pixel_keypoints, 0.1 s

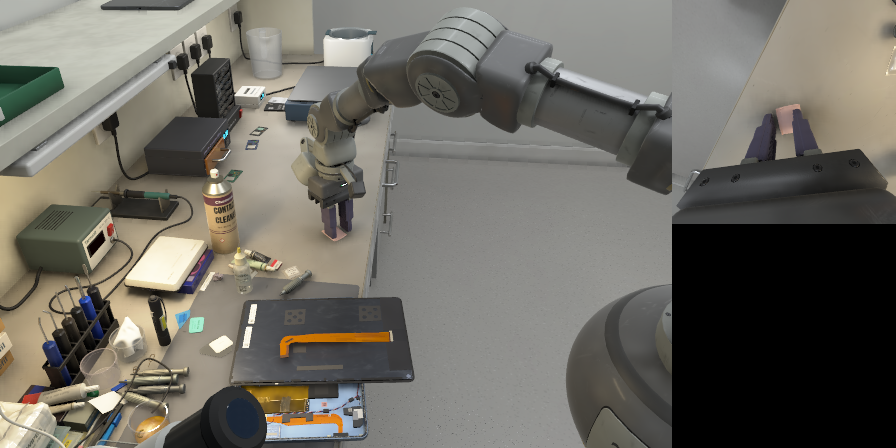R 4 6 1039, 5 82 57, -81 37 -46, 26. Camera 1348, -1 -83 -56

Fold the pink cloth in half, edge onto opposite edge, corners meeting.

R499419498513492499492508497
